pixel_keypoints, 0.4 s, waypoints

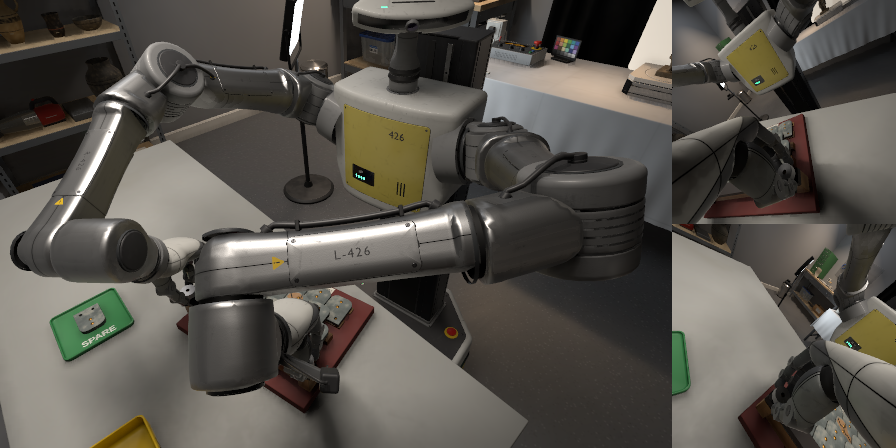R -257 118 665, 4 77 64, 20 -63 75, 17, tips 16 35 134, 26 69 135, 6 66 135, -11 46 60. L -45 200 554, 5 77 64, -20 63 -75, 17, tips 16 -34 134, 26 -67 135, 7 -69 135, -11 -47 60. Base. Camera 589, -4 -77 -64

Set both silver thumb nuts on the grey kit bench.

R330524498353606509352593490t500510497i499493498m500496498r500500500 L460626500471714510468693489t500487497i499506498m500507497r500500500 B500500500
